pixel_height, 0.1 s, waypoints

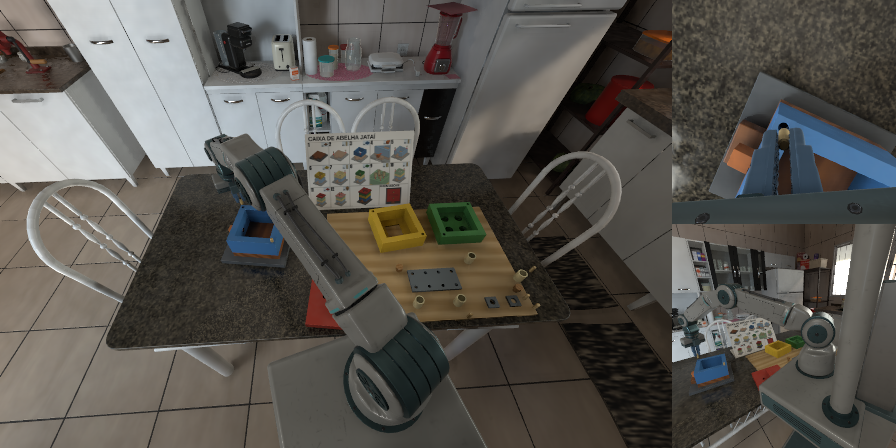R -339 677 678, -6 99 13, 90 0 43, 8. Base. Camera 838, 0 77 64, 100 0 0

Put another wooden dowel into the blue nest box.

R240200143500499500492 B500500500
